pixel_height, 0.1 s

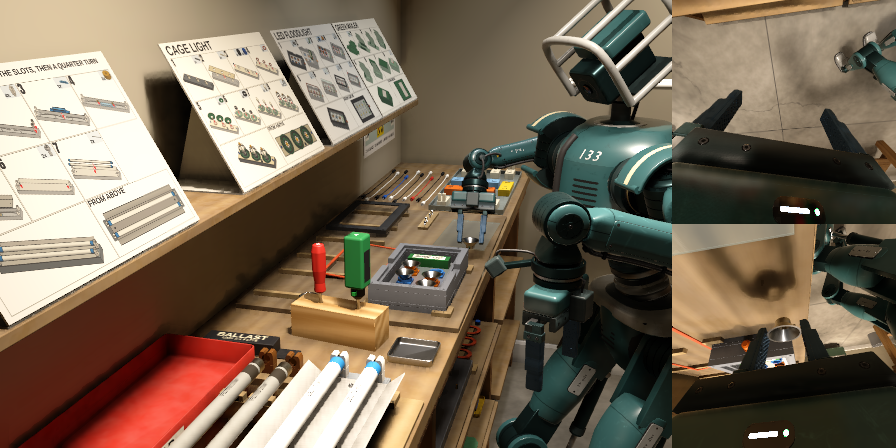R 332 606 1858, -14 87 -48, 96 1 -26, 44. L 287 492 944, 1 100 0, 62 0 78, 110. Base. Camera 675, -1 29 96, 100 2 0

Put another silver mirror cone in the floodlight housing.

R462231099502480500490 L551363183 B500500500
